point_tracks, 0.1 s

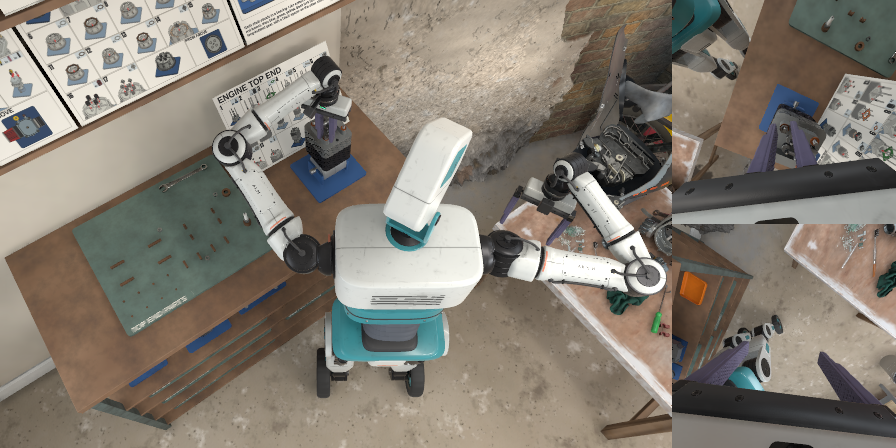R 545 15 1443, -12 60 79, 87 44 -20, 128. L -29 -259 1477, -2 45 89, -93 -33 14, 24. Base. Camera 1465, 2 -45 -89
0: (544.2, 201.9, 1.348)
1: (501.2, 217.0, 1.458)
2: (550.4, 240.0, 1.428)
10: (325.2, 107.7, 1.369)
11: (318.1, 132.1, 1.480)
12: (332.2, 136.8, 1.473)
base: (0.000, 0.000, 0.000)

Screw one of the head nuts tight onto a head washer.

10: (325.2, 107.5, 1.370)
11: (317.8, 132.1, 1.480)
12: (332.7, 137.0, 1.473)
